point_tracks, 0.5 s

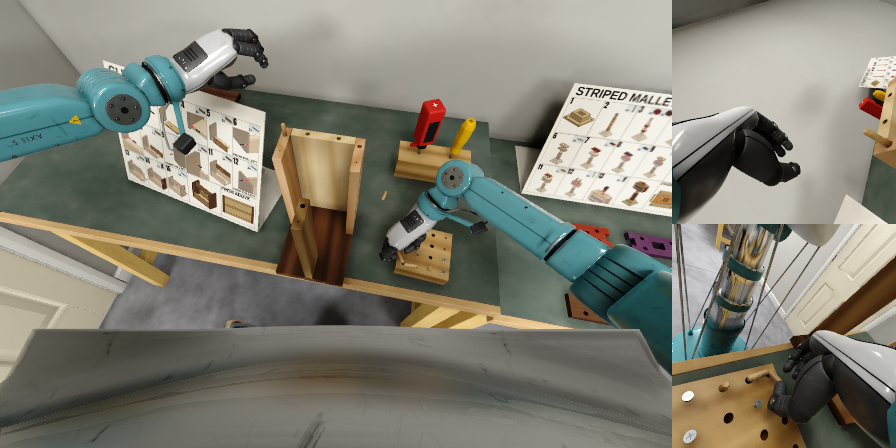R 148 72 679, 4 55 84, -92 35 -19, 8, tips 17 31 106, 18 64 107, 6 43 74. L -143 -271 514, 42 -26 87, -62 62 48, 21, tips 15 -29 124, 21 -65 126, 4 -65 126. Base. Head 0 62. Camera 1476, 0 -47 -88
0: (407.4, 225.9, 0.578)
1: (403.9, 251.7, 0.681)
2: (393.3, 256.1, 0.676)
3: (0.017, 0.031, 0.106)
4: (0.018, 0.064, 0.107)
5: (0.006, 0.043, 0.074)
10: (196.7, 51.4, 0.409)
11: (247.8, 78.8, 0.523)
12: (259.0, 58.5, 0.504)
13: (0.015, -0.029, 0.124)
14: (0.021, -0.065, 0.126)
15: (0.004, -0.065, 0.126)
base: (0.000, 0.000, 0.000)
head: (0.000, 1.084)

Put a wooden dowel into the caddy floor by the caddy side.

0: (407.1, 226.5, 0.587)
1: (402.7, 252.7, 0.689)
2: (392.0, 257.0, 0.683)
3: (0.017, 0.031, 0.105)
4: (0.018, 0.064, 0.108)
10: (196.7, 51.4, 0.409)
11: (247.7, 78.9, 0.523)
12: (259.0, 58.4, 0.504)
base: (0.000, 0.000, 0.001)
